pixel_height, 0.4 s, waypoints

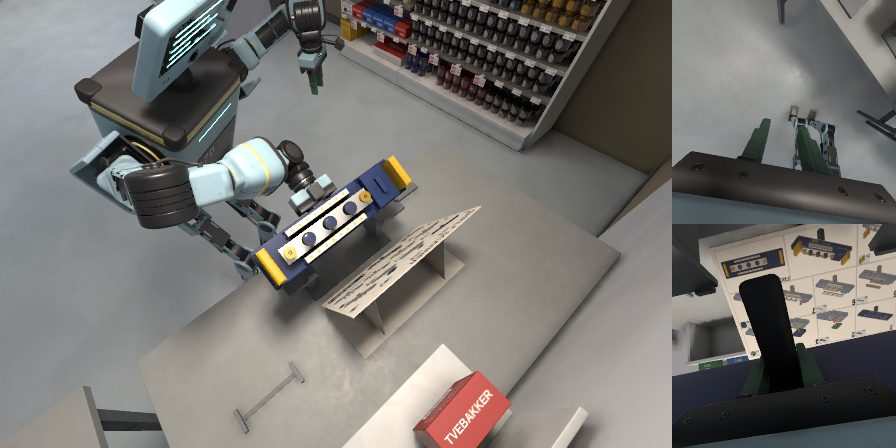R -44 632 419, 57 50 -65, 75 1 66, 34. L -102 581 944, 1 100 0, -33 1 -94, 38. Base. Camera 887, -6 83 56, 100 7 0

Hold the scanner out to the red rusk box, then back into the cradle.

R340229174461503465490 L316085307501499500500 B500500500
